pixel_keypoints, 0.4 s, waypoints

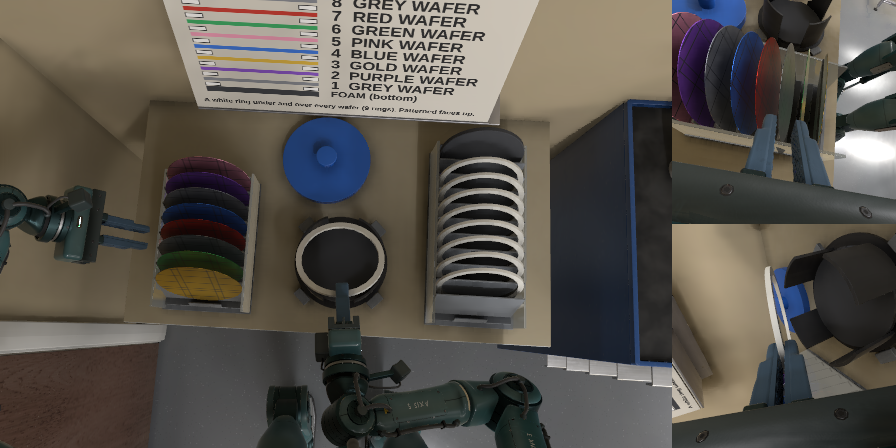R 10 111 957, -3 -79 61, 2 61 79, 4. L -321 21 962, 71 20 68, -6 97 -23, 16. Base. Camera 1957, 0 -17 -98

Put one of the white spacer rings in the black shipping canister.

R509702586506598567506604563 L253478536319531523323502530 B500500500
